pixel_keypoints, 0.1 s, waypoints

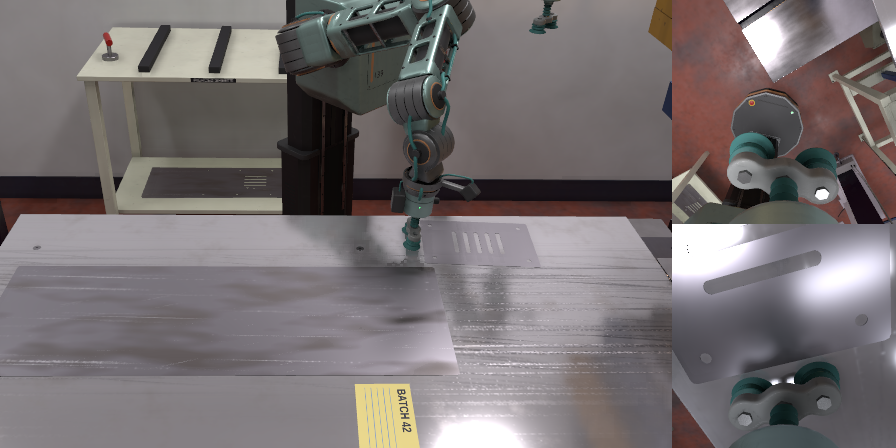R 137 28 1326, -10 84 53, -3 53 -85, 40. L 413 -387 1451, -3 84 53, -68 38 -63, 40. Camera 727, 2 -84 -53

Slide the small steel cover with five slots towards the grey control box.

R615440498602511498604539498 L716127500
